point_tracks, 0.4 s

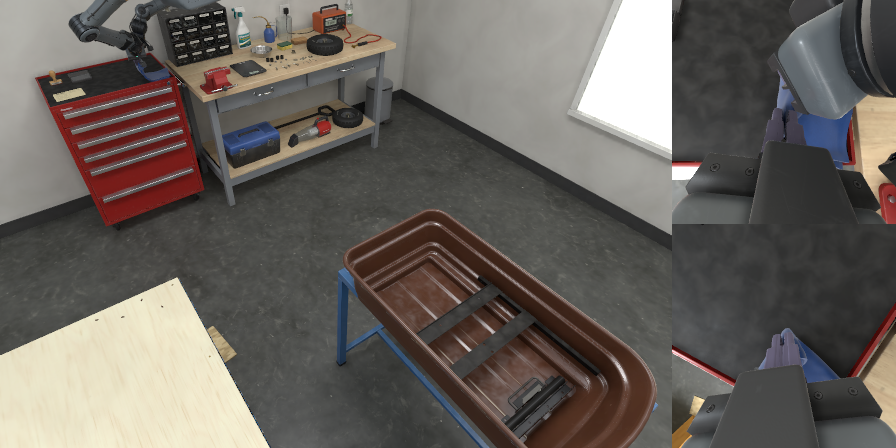R -1160 -956 2500, -40 59 70, 28 -65 71, 3. L -1125 -919 2441, -32 14 94, 88 -31 35, 7. Base. Camera 2049, 0 -74 -68
0: (137.1, 40.2, 2.416)
1: (134.3, 59.4, 2.492)
2: (136.8, 57.9, 2.508)
10: (134.6, 50.2, 2.329)
11: (139.5, 60.8, 2.446)
12: (134.5, 61.6, 2.437)
base: (0.000, 0.000, 0.000)

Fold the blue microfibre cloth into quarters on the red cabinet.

0: (127.7, 44.6, 2.402)
1: (125.2, 63.6, 2.479)
2: (127.5, 62.2, 2.494)
10: (124.8, 55.7, 2.317)
11: (130.1, 66.1, 2.434)
12: (125.3, 66.9, 2.425)
